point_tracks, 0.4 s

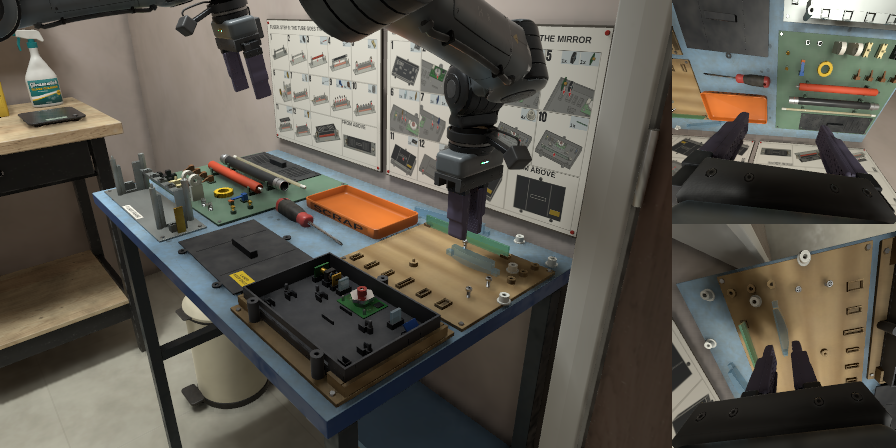R 196 4 762, 4 91 41, -79 28 -54, 24. L -158 -255 935, 20 85 49, -53 -34 78, 94. Base. Camera 385, -3 -91 -41
0: (470.0, 149.0, 0.712)
1: (473.3, 221.8, 0.774)
2: (454.5, 229.9, 0.750)
10: (230.6, 18.6, 0.875)
11: (238.4, 82.6, 0.979)
12: (262.5, 90.1, 0.890)
base: (0.000, 0.000, 0.000)

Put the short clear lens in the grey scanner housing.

0: (474.8, 151.2, 0.705)
1: (477.7, 224.4, 0.767)
2: (458.9, 232.7, 0.743)
10: (230.6, 18.5, 0.875)
11: (238.3, 82.5, 0.979)
12: (262.5, 90.1, 0.890)
